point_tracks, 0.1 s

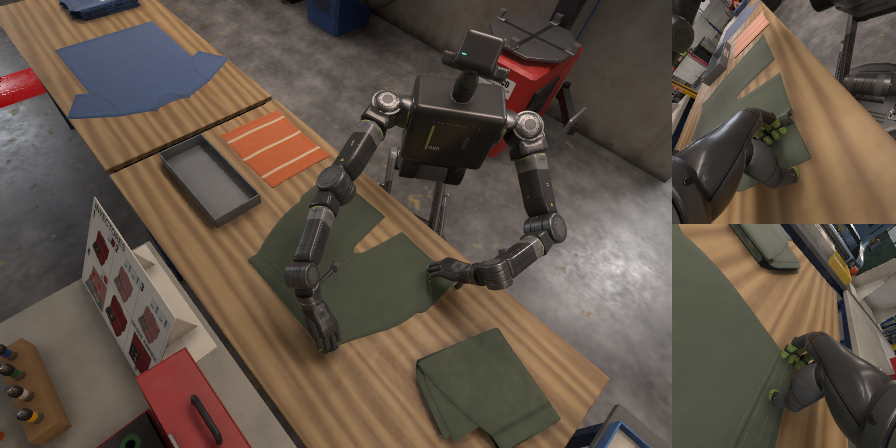R -34 314 1103, -12 61 78, 62 66 -42, 55, tips 15 15 124, 21 85 126, 4 84 125, -13 80 122, -28 82 109. L 353 179 1231, -6 59 81, 72 58 -37, 56, tips 14 -13 124, 21 -85 125, 4 -83 125, -13 -81 121, -28 -83 109. Base. Camera 1095, 6 -59 -81
0: (327.4, 314.6, 1.009)
1: (315.3, 322.4, 1.119)
2: (331.2, 342.7, 1.087)
3: (0.015, 0.015, 0.124)
4: (0.021, 0.085, 0.126)
5: (0.004, 0.084, 0.125)
6: (-0.013, 0.080, 0.122)
7: (-0.028, 0.082, 0.109)
10: (456.8, 259.7, 1.134)
11: (454.9, 286.5, 1.217)
12: (435.2, 271.3, 1.245)
13: (0.014, -0.013, 0.124)
14: (0.021, -0.085, 0.125)
15: (0.004, -0.083, 0.125)
16: (-0.013, -0.081, 0.121)
17: (-0.028, -0.083, 0.109)
base: (0.000, 0.000, 0.000)

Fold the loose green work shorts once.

0: (326.1, 314.0, 1.014)
1: (318.1, 326.0, 1.118)
2: (328.9, 339.7, 1.094)
3: (0.016, 0.035, 0.121)
4: (0.021, 0.073, 0.124)
5: (0.004, 0.079, 0.124)
6: (-0.013, 0.079, 0.122)
7: (-0.028, 0.081, 0.109)
10: (457.7, 261.5, 1.136)
11: (454.4, 287.3, 1.222)
12: (435.2, 271.9, 1.247)
13: (0.015, -0.014, 0.124)
14: (0.021, -0.083, 0.125)
15: (0.004, -0.083, 0.126)
